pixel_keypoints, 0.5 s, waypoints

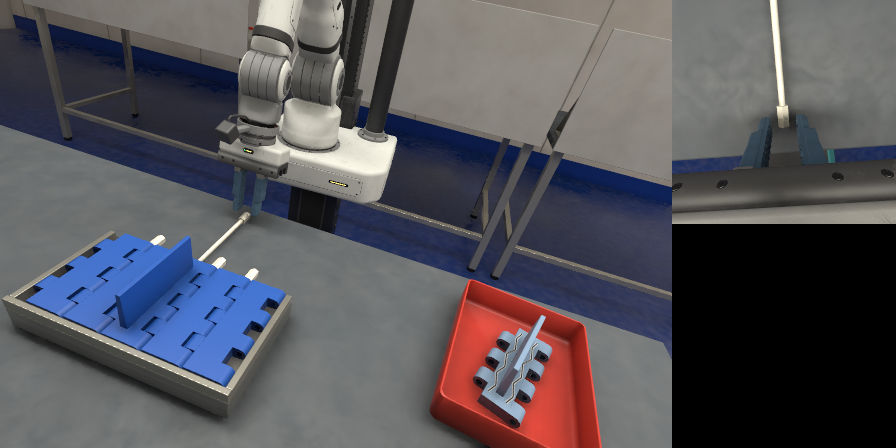R -161 -33 706, -22 89 39, -94 -30 17, 25. Camera 414, 16 -82 -55

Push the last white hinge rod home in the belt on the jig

R420384508422485508400474507
